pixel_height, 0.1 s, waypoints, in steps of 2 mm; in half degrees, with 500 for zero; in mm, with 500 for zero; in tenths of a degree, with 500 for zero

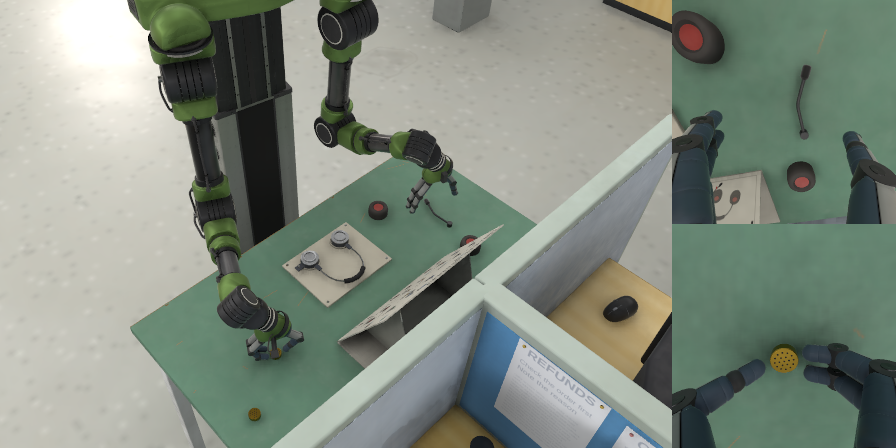R -152 1445 876, 0 100 0, -97 0 -22, 36, tips 0 -27 130, 12 26 131, -12 26 131. L 285 1365 1343, 0 100 0, 91 0 42, 126, tips 0 75 145, 12 -74 147, -12 -74 147. Base. Camera 2307, 0 74 67, 100 0 0

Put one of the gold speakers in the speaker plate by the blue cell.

R275354425500500500490t500505500i500495500m500495500 L432198471 B500500500
